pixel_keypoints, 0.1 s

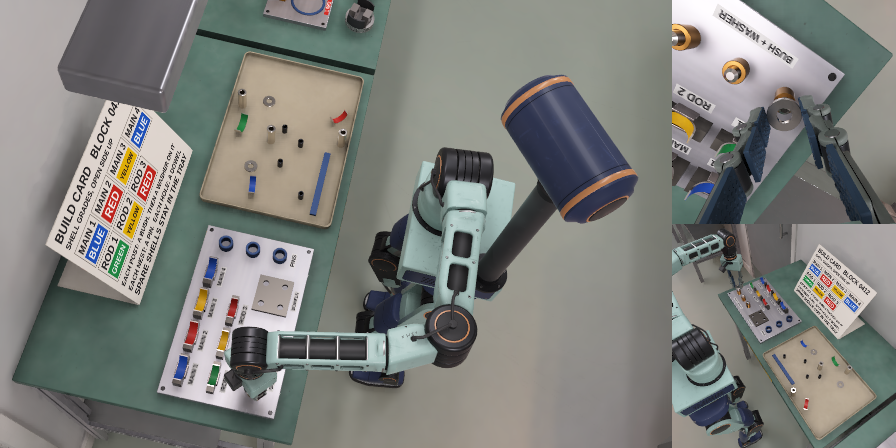R -176 335 1539, -9 42 90, 60 75 -28, 32. Base. Camera 1641, 10 -42 -90

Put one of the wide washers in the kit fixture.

R415717502409726501421749503 B500500500
